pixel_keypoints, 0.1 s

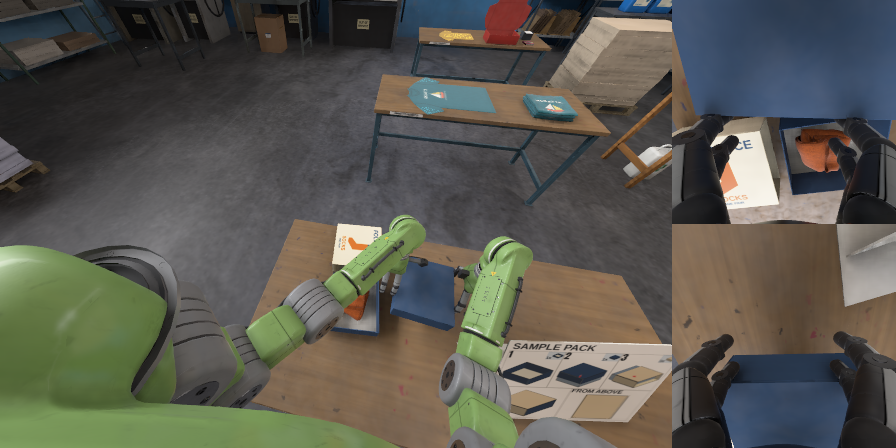R 413 229 744, -1 60 80, -30 76 -58, 112, tips 18 -64 147, 18 64 147, -18 64 146, -18 -64 147. L 192 176 787, 2 61 79, -30 76 -58, 112, tips 18 64 146, 18 -64 147, -18 -63 147, -18 64 147. Base. Camera 852, 0 -61 -79

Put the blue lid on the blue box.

R637579501618577497619628504t500500500i500500500m500498501r500500500 L559549494550599499555553492t501501501i500500500m500500500r500500500
